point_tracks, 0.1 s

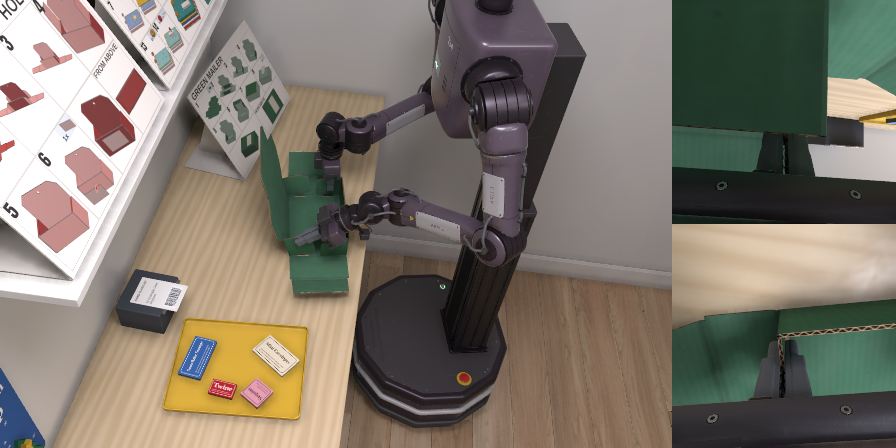R -18 -109 1894, -3 68 73, 6 73 -68, 2. L -92 40 1712, -86 39 33, 7 73 -68, 2. Base. Camera 1349, 5 -68 -73
0: (329.9, 152.5, 1.806)
1: (328.6, 181.9, 1.901)
2: (329.0, 187.2, 1.886)
10: (339.7, 220.6, 1.672)
11: (299.5, 242.0, 1.704)
12: (299.2, 235.6, 1.719)
base: (0.000, 0.000, 0.000)

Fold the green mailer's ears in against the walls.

0: (327.2, 153.7, 1.809)
1: (327.5, 182.9, 1.905)
2: (327.9, 187.9, 1.891)
10: (345.9, 226.4, 1.686)
11: (302.8, 243.2, 1.709)
12: (302.6, 237.3, 1.722)
